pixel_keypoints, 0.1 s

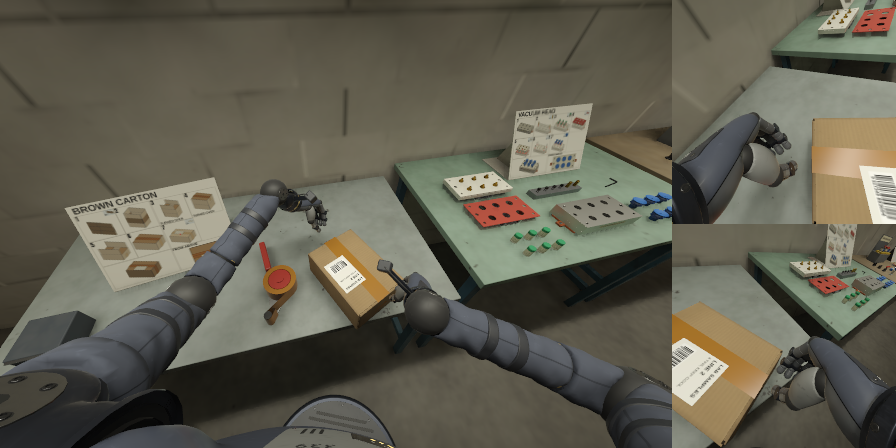R 164 187 614, -28 50 82, 69 -48 53, 18, tips 15 30 125, 21 63 125, 4 63 125, -12 64 122, -28 66 109. L -54 5 783, 28 78 55, -43 62 -66, 18, tips 17 -30 124, 21 -64 126, 4 -63 125, -12 -64 122, -28 -66 109. Base. Head 9 47. Camera 1511, 0 -68 -73

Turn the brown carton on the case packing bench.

R584562537556592528559580523t500500500i500500500r500500500l500500500 L469466464482514475485505468t498499500i500500500m500499500r500500500l500500500 B500500500
